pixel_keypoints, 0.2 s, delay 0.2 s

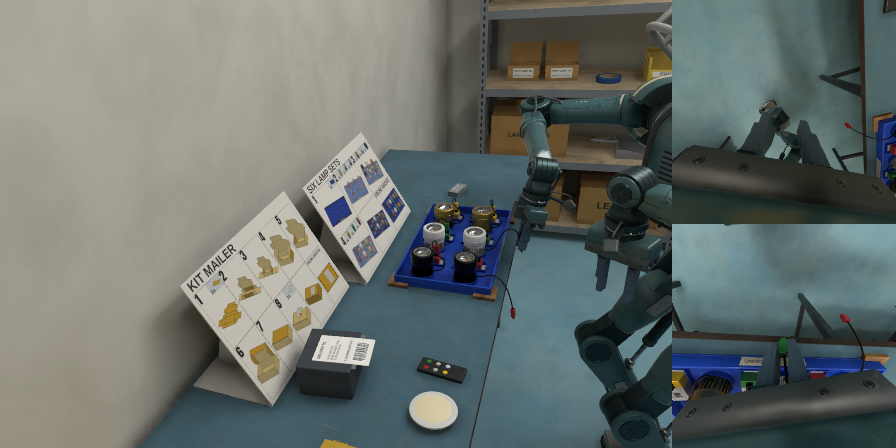R 490 52 1425, -11 89 45, -5 44 -89, 12. L 516 121 1001, 10 88 47, -60 -32 73, 39. Base. Camera 1605, -10 -88 -47

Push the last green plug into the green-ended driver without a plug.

R688448506675509498679513505 L785512500 B500500500
